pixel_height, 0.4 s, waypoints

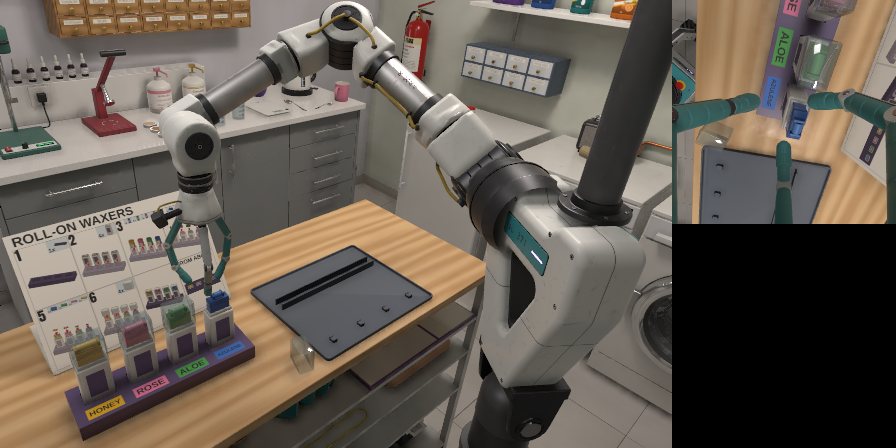R -224 584 775, 0 100 0, -39 0 92, 51, tips 0 -32 199, 28 16 199, -28 16 200. Base. Camera 811, 3 49 87, 100 -6 0

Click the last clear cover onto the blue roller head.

R231280226501465500501t500500500i499500500m500500500 B500500500
